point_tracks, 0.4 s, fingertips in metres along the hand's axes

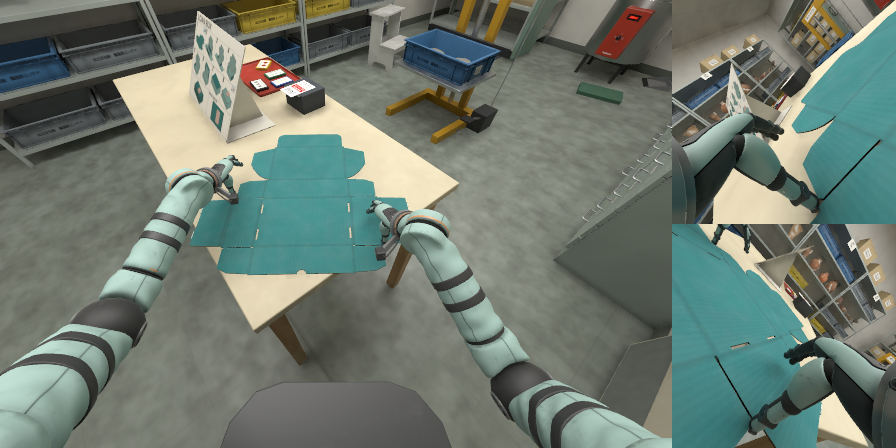R 106 8 657, -8 41 91, -31 -88 36, 81, tips 13 -10 104, 18 89 104, 3 90 105. L -291 -130 747, 3 22 98, -8 97 -21, 81, tips 13 11 103, 18 -89 104, 3 -90 105. Base. Head 0 45. Camera 1334, 0 -59 -80
0: (388.7, 203.9, 0.547)
1: (383.7, 243.7, 0.638)
2: (369.2, 209.2, 0.675)
3 thumb: (0.013, -0.010, 0.104)
4 index: (0.018, 0.089, 0.104)
5 middle: (0.003, 0.090, 0.105)
10: (215.4, 159.8, 0.630)
11: (232.7, 194.9, 0.736)
12: (238.2, 162.7, 0.758)
13 thumb: (0.013, 0.011, 0.103)
14 index: (0.018, -0.089, 0.104)
15 middle: (0.003, -0.090, 0.105)
base: (0.000, 0.000, 0.000)
head: (-0.001, 0.781)

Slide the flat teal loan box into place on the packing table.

0: (388.8, 204.3, 0.549)
1: (383.7, 243.8, 0.641)
2: (369.2, 209.3, 0.677)
3 thumb: (0.014, -0.006, 0.105)
5 middle: (0.003, 0.089, 0.105)
10: (215.8, 160.0, 0.631)
11: (233.1, 195.0, 0.737)
12: (238.3, 162.8, 0.759)
13 thumb: (0.017, 0.014, 0.102)
base: (0.017, -0.125, 0.190)
